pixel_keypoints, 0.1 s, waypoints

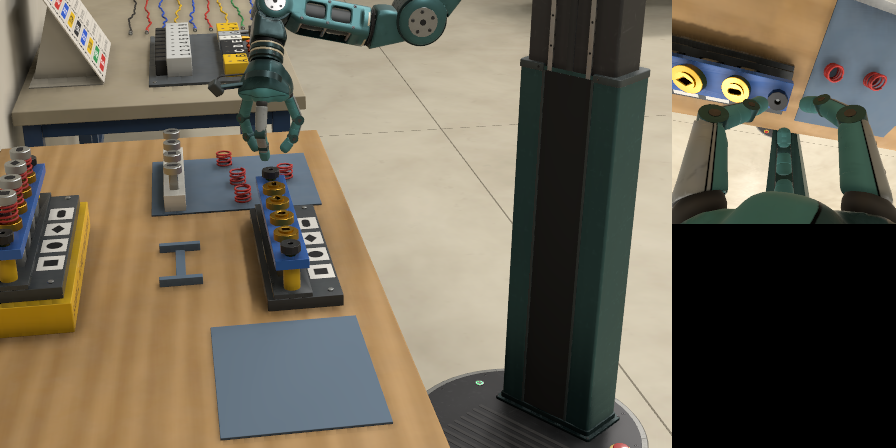R -121 -138 1937, 1 92 40, 14 -40 91, 44, tips 0 -30 153, 26 15 152, -26 15 153. Base. Camera 1627, -1 -92 -40

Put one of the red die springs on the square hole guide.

R429287500428393499435374501t500500499i500500500m500500500 B500500486
